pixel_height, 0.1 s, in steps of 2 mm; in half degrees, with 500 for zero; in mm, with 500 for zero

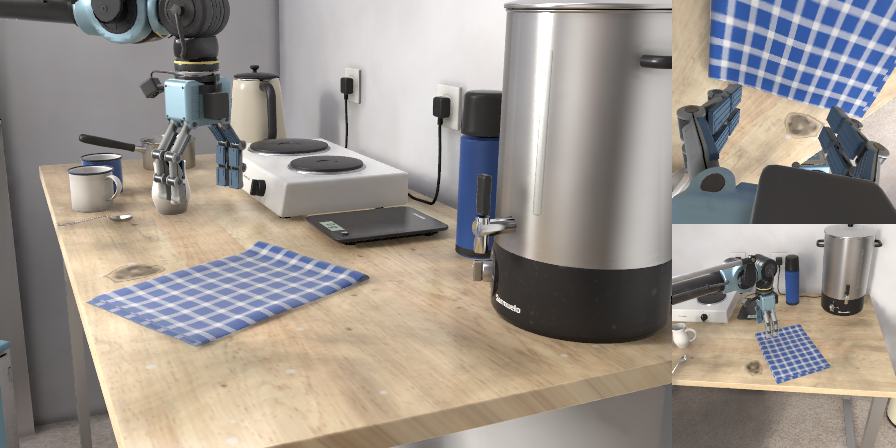R -197 258 1145, 0 100 1, -62 1 -78, 100. Camera 1273, 0 26 96, 100 0 0

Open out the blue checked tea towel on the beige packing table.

R220202501499503499500
